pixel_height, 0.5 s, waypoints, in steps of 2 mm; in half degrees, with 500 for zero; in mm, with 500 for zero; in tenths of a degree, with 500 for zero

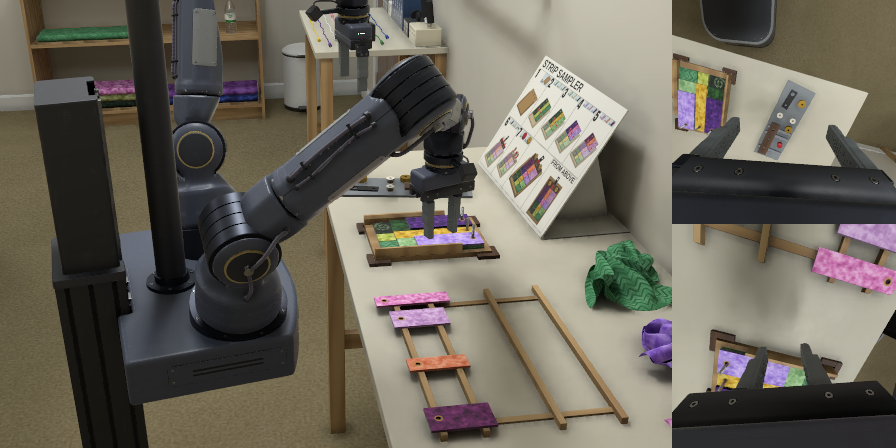R 185 690 1415, 1 100 0, -89 1 -46, 41. L 30 502 1766, 0 100 0, -30 0 96, 110. Base. Camera 1629, -1 43 90, 100 1 0

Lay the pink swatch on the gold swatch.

R415250465500619501500 L352077563500500500500 B500500500
